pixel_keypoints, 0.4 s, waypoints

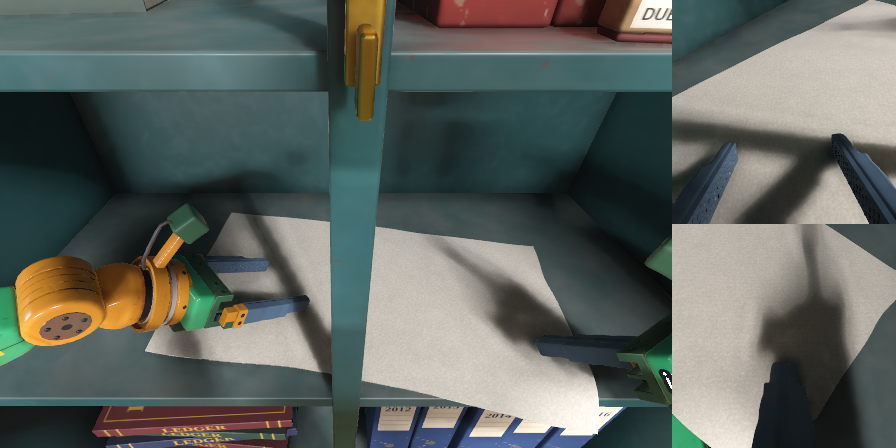R 238 134 374, -28 26 92, 89 -29 35, 0. L -76 78 448, 62 8 78, 67 46 -58, 80. Head 0 38. Camera 351, 0 -79 -61

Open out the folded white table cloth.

R849696495708688493723673498 L352592498461616502420556496
